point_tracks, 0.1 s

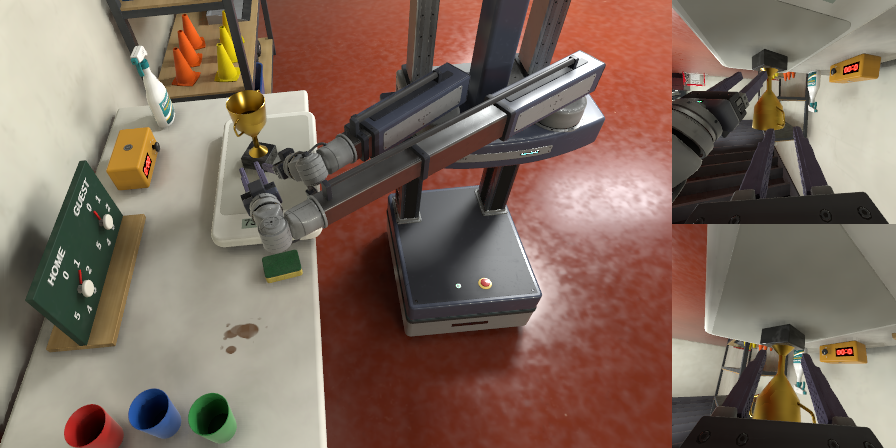R -166 -171 1271, -47 -19 86, -80 50 -32, 50. L -207 -130 1121, -34 -63 69, -91 40 -8, 26. Camera 1017, -6 -62 -78
0: (291.2, 164.2, 1.167)
1: (285.1, 154.8, 1.282)
2: (263.4, 166.5, 1.260)
10: (261.0, 198.8, 1.038)
11: (240.5, 172.9, 1.119)
12: (258.3, 165.4, 1.123)

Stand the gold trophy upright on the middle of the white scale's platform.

done
